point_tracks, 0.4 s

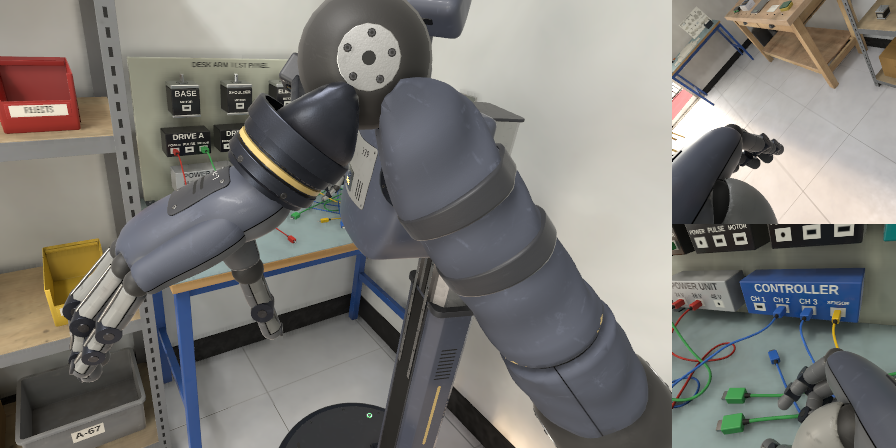R -51 -98 1469, -63 77 -6, -59 -43 68, 16, tips 15 25 124, 15 70 125, 6 43 74, -10 40 66, -21 39 60. L -106 78 319, -9 88 46, 97 -3 24, 96, tips 15 12 123, 21 -106 124, 4 -106 125, -13 -107 122, -28 -104 102. Base. Camera 666, 9 -88 -46
0: (342.3, 166.5, 1.476)
1: (322.8, 195.9, 1.457)
2: (316.7, 191.7, 1.482)
3: (0.015, 0.025, 0.124)
4: (0.015, 0.070, 0.125)
5: (0.006, 0.043, 0.074)
6: (-0.010, 0.040, 0.066)
7: (-0.021, 0.039, 0.060)
10: (176.3, 176.8, 0.264)
11: (269.2, 323.6, 0.333)
12: (101.8, 337.3, 0.305)
13: (0.015, 0.012, 0.123)
14: (0.021, -0.106, 0.124)
15: (0.004, -0.106, 0.125)
16: (-0.013, -0.107, 0.122)
17: (-0.028, -0.104, 0.102)
base: (0.000, 0.000, 0.000)

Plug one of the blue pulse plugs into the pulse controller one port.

0: (345.0, 167.7, 1.480)
1: (332.5, 199.6, 1.449)
2: (323.8, 196.2, 1.467)
4: (0.015, 0.069, 0.125)
5: (0.006, 0.043, 0.073)
6: (-0.010, 0.040, 0.065)
10: (176.7, 176.0, 0.264)
11: (269.3, 322.9, 0.333)
12: (102.1, 336.5, 0.305)
